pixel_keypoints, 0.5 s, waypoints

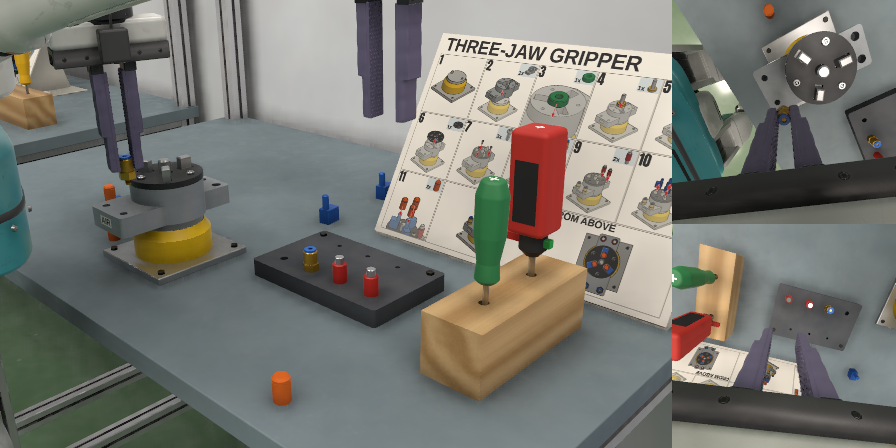R 57 -124 800, 3 93 36, -77 -20 60, 31. L -256 -79 916, 4 93 37, 89 -19 40, 16. Base. Camera 414, -3 -93 -37

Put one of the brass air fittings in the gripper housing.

R502202551524371552486363547 L251274537273416530258419541 B500500500
